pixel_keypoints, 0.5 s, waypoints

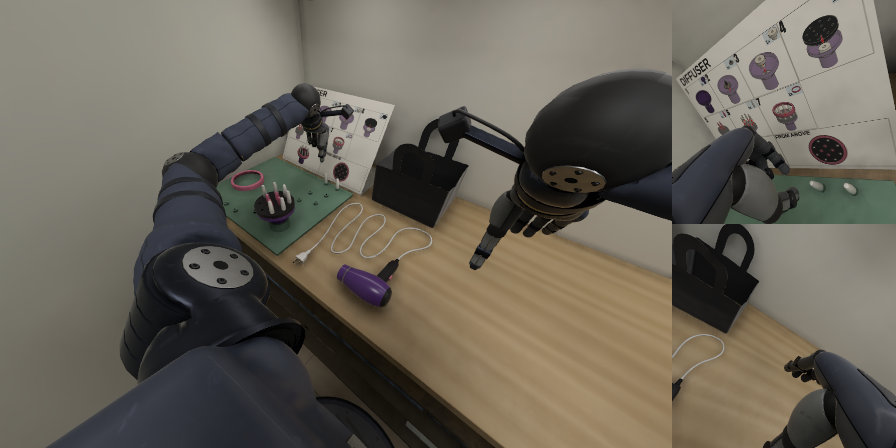R 241 25 342, 0 71 70, 76 -46 47, 96, tips 15 -12 123, 21 106 124, 4 106 125, -13 107 122, -28 104 102. L -44 -228 753, 0 72 70, -14 69 -71, 8, tips 15 -30 124, 15 -63 125, 6 -44 74, -10 -41 66, -22 -39 60. Base. Head 49 44. Camera 492, 0 -71 -70

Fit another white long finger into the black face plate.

R708420501 L487376581488429569490420576t500500500i500501500m500500500r500500500l500500500 B500500500
